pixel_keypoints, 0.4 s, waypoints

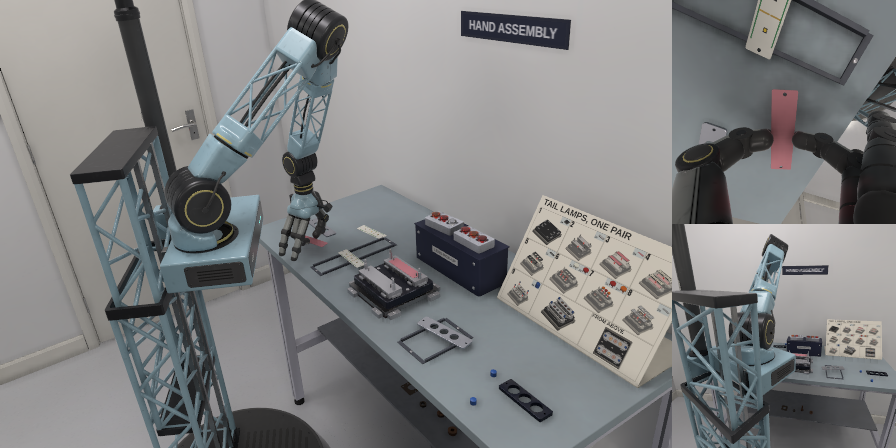R -81 52 1876, 11 88 46, -64 42 -65, 22, tips 0 -25 158, 30 112 167, 0 20 161, -30 105 171. Base. Camera 936, -10 -88 -46

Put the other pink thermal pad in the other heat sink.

R470471499477518496471523502t500503499i500494504m500495497r500497502 B500500500
